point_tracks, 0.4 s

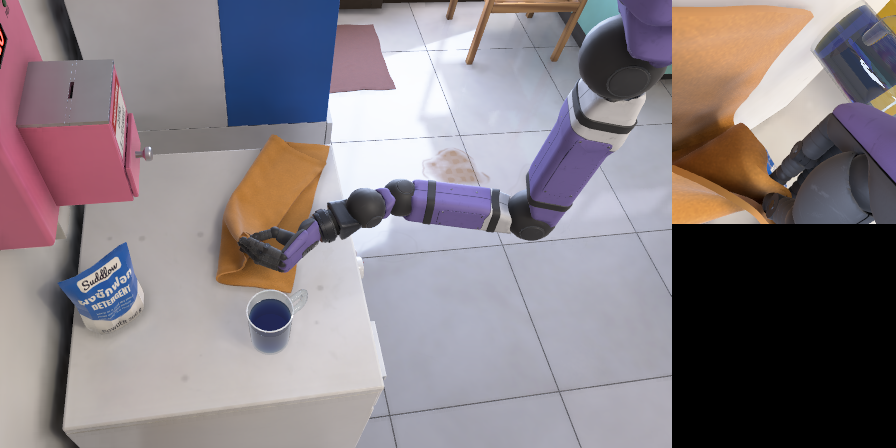R -167 38 1080, -98 -21 1, -20 94 -28, 0, tips 16 40 121, 22 55 121, 3 50 124, -13 48 120, -27 49 106. Base. Camera 1009, 9 -57 -81
0: (308.4, 256.8, 1.079)
1: (247.1, 238.4, 1.082)
2: (244.5, 248.5, 1.077)
3: (0.016, 0.040, 0.121)
4: (0.022, 0.055, 0.121)
5: (0.003, 0.050, 0.124)
6: (-0.013, 0.048, 0.120)
7: (-0.027, 0.049, 0.106)
base: (0.000, 0.000, 0.000)

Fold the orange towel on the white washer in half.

0: (320.7, 263.8, 1.102)
1: (259.0, 252.2, 1.105)
2: (257.6, 262.4, 1.100)
3: (0.022, 0.078, 0.097)
4: (0.019, 0.029, 0.109)
5: (0.006, 0.035, 0.116)
